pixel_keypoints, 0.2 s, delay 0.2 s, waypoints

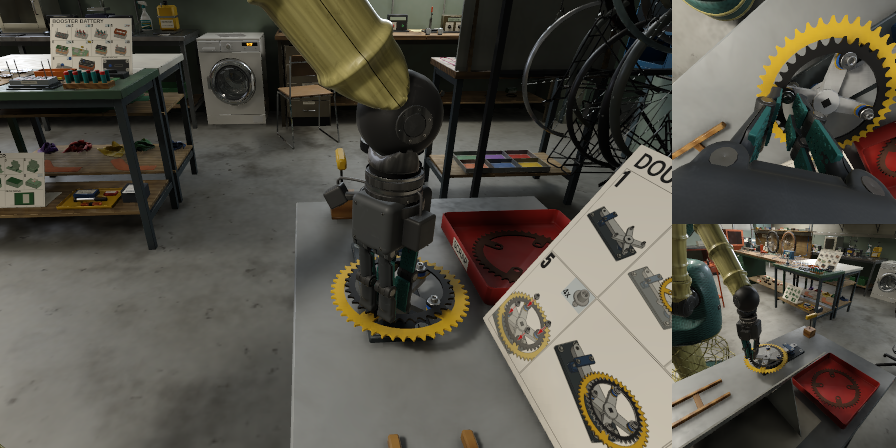R 63 91 550, 0 88 48, 71 -34 62, 17. Base. Camera 1312, 0 -87 -48

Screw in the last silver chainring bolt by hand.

R556473521554611513547585528 B500500500
